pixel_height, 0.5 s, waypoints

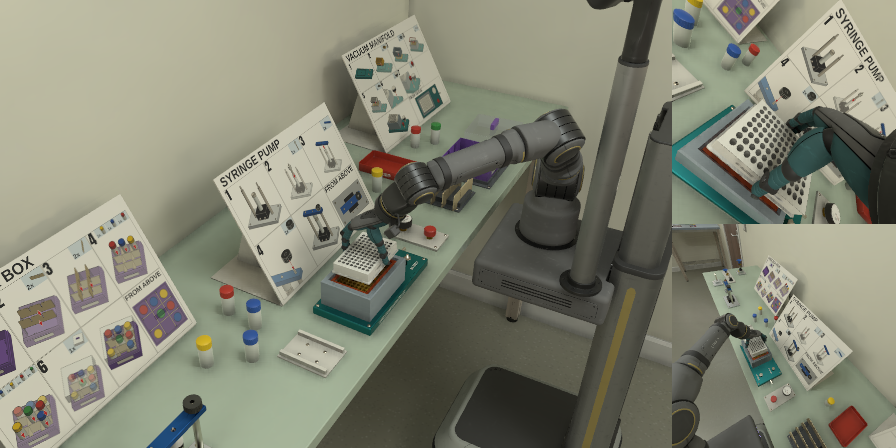R 52 856 1155, 5 100 1, -86 4 52, 78, tips 13 -8 104, 18 81 105, 4 82 105. Base. Camera 974, 0 56 83, 100 1 0

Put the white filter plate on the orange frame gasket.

R364255110500500500486t501515503i500489501m500495500 B500500500
